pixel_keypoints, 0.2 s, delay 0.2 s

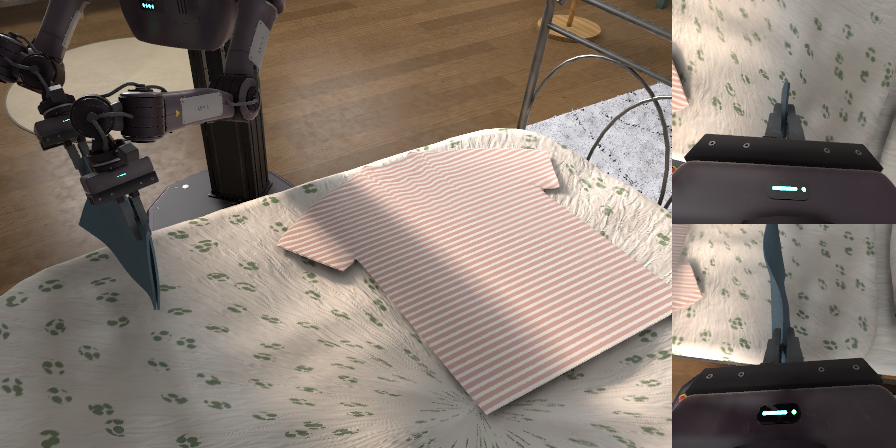R -484 -98 1151, 39 91 11, -78 39 -50, 7. L -340 13 1021, 26 91 34, -77 40 -50, 6. Camera 1451, 0 -76 -65

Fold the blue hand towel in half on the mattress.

R256313550272399538262400541 L286389539290491528302488525
